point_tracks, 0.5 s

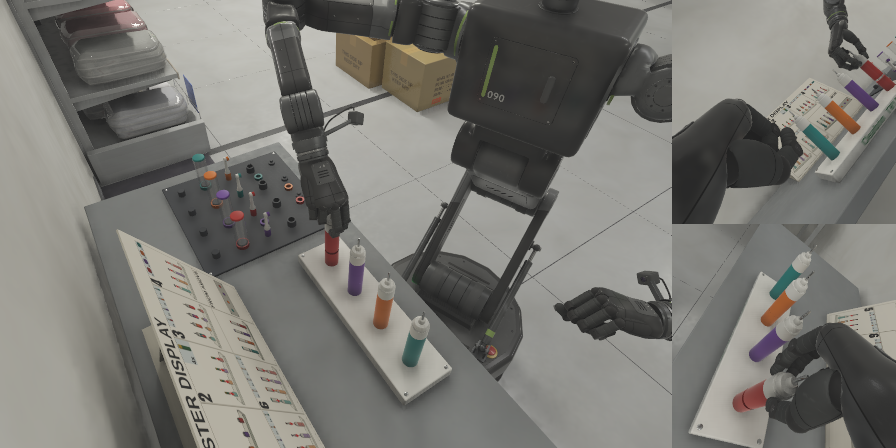R -6 -2 842, 0 70 71, 40 65 -65, 22, tips 15 27 124, 25 63 126, 6 65 125, -10 43 56, -22 42 51. L 375 172 711, -80 49 35, 60 66 46, 0, tips 35 -65 102, 21 -42 64, 6 -40 64, -10 -38 59, -22 -37 55. Base. Camera 741, 2 -70 -72
0: (331.5, 174.7, 0.757)
1: (327.8, 215.2, 0.856)
2: (336.0, 228.9, 0.829)
3: (0.015, 0.027, 0.124)
4: (0.025, 0.063, 0.126)
5: (0.006, 0.065, 0.125)
6: (-0.010, 0.043, 0.056)
7: (-0.022, 0.042, 0.051)
10: (632.6, 294.9, 0.669)
11: (560.1, 328.6, 0.716)
12: (555.8, 322.1, 0.707)
13: (0.035, -0.065, 0.102)
14: (0.021, -0.042, 0.064)
15: (0.006, -0.040, 0.064)
16: (-0.010, -0.038, 0.059)
17: (-0.022, -0.037, 0.055)
base: (0.000, 0.000, 0.000)

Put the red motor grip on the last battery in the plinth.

0: (331.6, 174.9, 0.759)
1: (331.5, 217.7, 0.853)
2: (331.8, 227.2, 0.834)
3: (0.018, 0.044, 0.120)
4: (0.023, 0.053, 0.123)
5: (0.006, 0.058, 0.122)
6: (-0.010, 0.042, 0.056)
7: (-0.021, 0.042, 0.051)
10: (632.5, 295.0, 0.669)
11: (560.0, 328.7, 0.716)
12: (555.7, 322.3, 0.707)
13: (0.035, -0.065, 0.101)
